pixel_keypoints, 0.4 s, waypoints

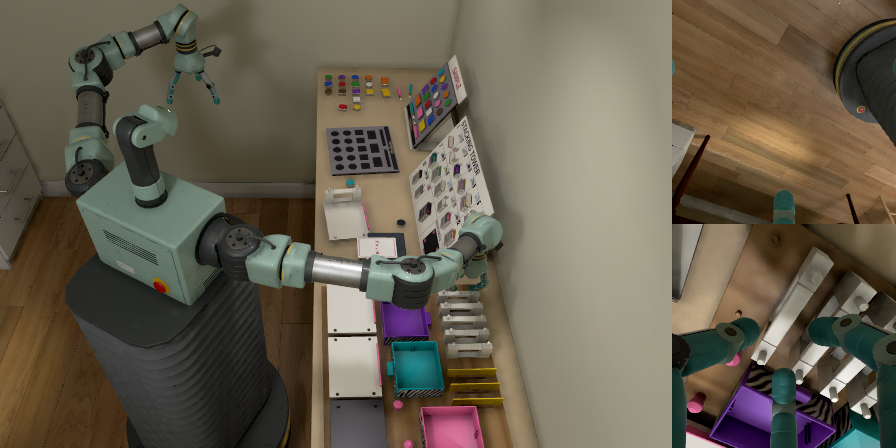R 344 159 1599, -3 60 80, 3 80 -60, 37, tips 0 -27 146, 23 13 146, -23 13 146. L -437 -409 1826, -2 67 74, 88 37 -31, 142, tips 0 82 147, 71 -41 147, -71 -41 147. Base. Camera 1391, 2 -67 -74

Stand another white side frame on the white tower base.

R630567524620587523623618520t500499500i500500500m500501499 L353252500 B500500500
